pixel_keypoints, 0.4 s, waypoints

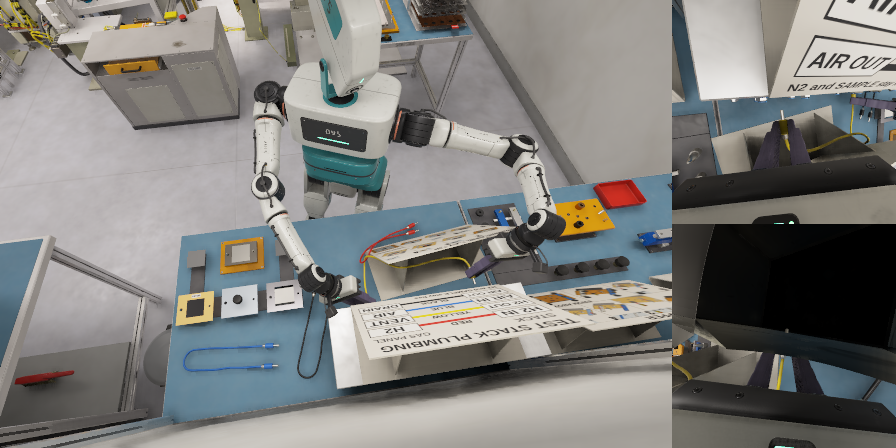R 104 262 994, 66 44 61, -75 41 52, 30. L 416 148 920, -33 57 75, -91 1 -41, 14. Base. Camera 1060, -1 -46 -89

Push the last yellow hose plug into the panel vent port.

R464561480502569460493586454 L664542500633572503637571497 B500500500
